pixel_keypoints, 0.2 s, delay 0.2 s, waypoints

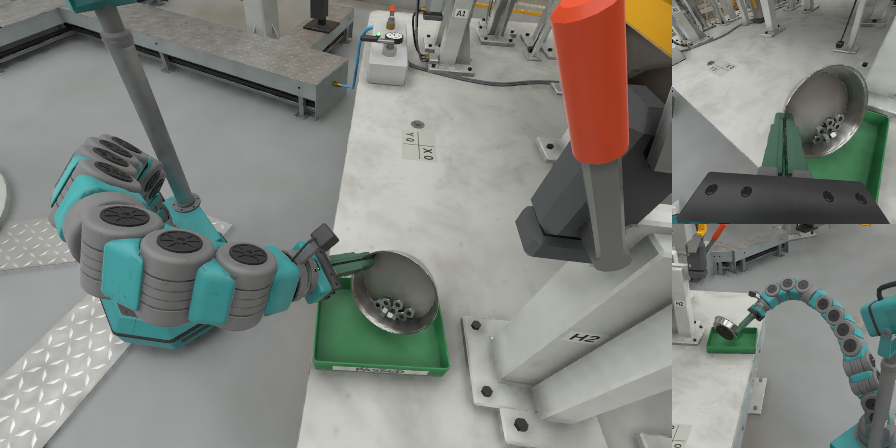R 49 62 560, 69 -4 72, 44 81 -38, 2. Camera 579, 4 -66 -75

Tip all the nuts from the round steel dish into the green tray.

R471586506524551493529564498
